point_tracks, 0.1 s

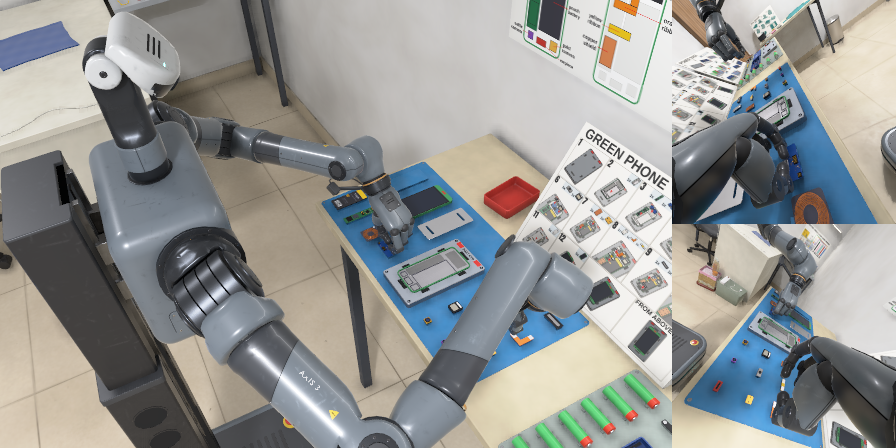R 295 164 1051, 11 71 69, -26 -65 71, 9, tips 17 28 107, 25 64 109, 6 44 75, -13 40 67. L 126 51 1345, 11 72 68, -59 -51 63, 0, tips 17 -36 107, 25 -55 109, 6 -44 67, -13 -41 59. Base. Camera 981, -11 -72 -69
0: (508.3, 271.1, 0.968)
1: (505.8, 322.0, 1.041)
2: (498.2, 309.6, 1.061)
3: (0.017, 0.028, 0.107)
4: (0.025, 0.064, 0.109)
5: (0.006, 0.044, 0.075)
6: (-0.013, 0.040, 0.067)
10: (388.3, 206.3, 1.263)
11: (387.9, 243.2, 1.351)
12: (393.7, 247.9, 1.339)
13: (0.017, -0.036, 0.107)
14: (0.025, -0.055, 0.109)
15: (0.006, -0.044, 0.067)
16: (-0.013, -0.041, 0.059)
base: (0.000, 0.000, 0.000)

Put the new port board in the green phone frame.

0: (508.2, 271.1, 0.968)
1: (505.8, 322.0, 1.041)
2: (498.2, 309.6, 1.061)
10: (388.3, 206.1, 1.262)
11: (388.0, 243.0, 1.351)
12: (393.7, 247.7, 1.338)
13: (0.018, -0.040, 0.105)
14: (0.025, -0.051, 0.106)
15: (0.006, -0.044, 0.065)
16: (-0.013, -0.041, 0.058)
